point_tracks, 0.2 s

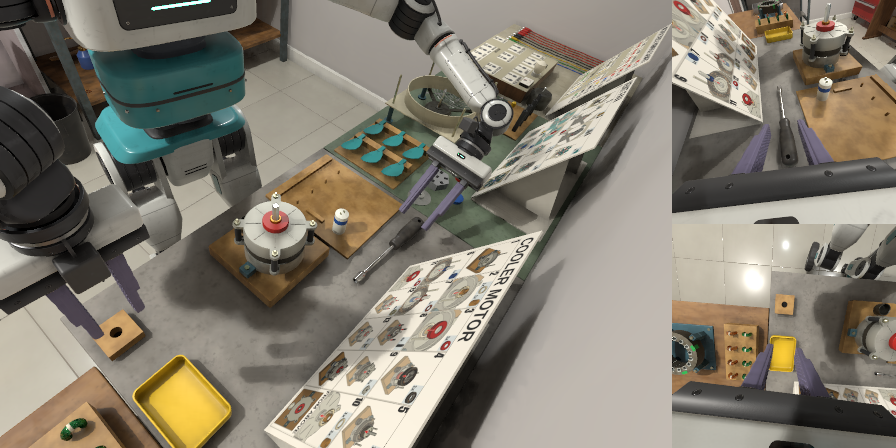R -268 107 458, -13 63 76, 69 -50 53, 39. L 171 -17 815, -61 78 12, -70 -61 37, 50. Base. Camera 654, 13 -63 -76
0: (73.4, 255.9, 0.366)
1: (87.4, 327.9, 0.442)
2: (136.6, 297.2, 0.474)
10: (451.1, 170.6, 0.800)
11: (402.3, 205.6, 0.828)
12: (427.8, 225.2, 0.801)
base: (0.000, 0.000, 0.000)

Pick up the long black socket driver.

0: (73.2, 255.8, 0.366)
1: (87.2, 327.9, 0.442)
2: (136.4, 297.2, 0.474)
10: (449.7, 172.1, 0.804)
11: (401.4, 207.4, 0.830)
12: (427.3, 226.7, 0.804)
